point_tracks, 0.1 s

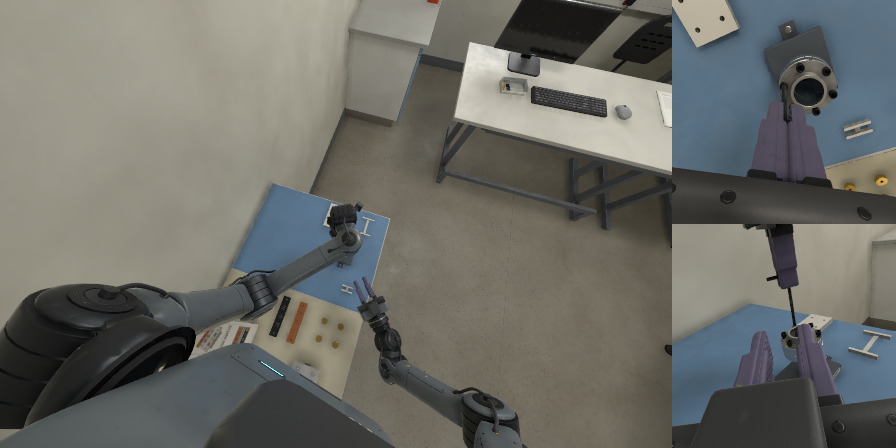R 88 209 807, -41 -86 30, 91 -38 13, 24. L 21 46 857, 0 33 95, 63 73 -25, 4. Base. Camera 1012, 0 -33 -94
0: (374.7, 313.8, 0.771)
1: (354.0, 283.5, 0.804)
2: (364.9, 278.5, 0.810)
10: (341.4, 225.2, 0.743)
11: (342.6, 237.5, 0.854)
12: (338.5, 232.8, 0.860)
base: (0.000, 0.000, 0.000)

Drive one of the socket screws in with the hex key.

0: (374.7, 313.9, 0.771)
1: (353.9, 283.6, 0.804)
2: (364.8, 278.5, 0.810)
10: (341.4, 225.8, 0.747)
11: (342.2, 237.6, 0.858)
12: (338.9, 233.7, 0.863)
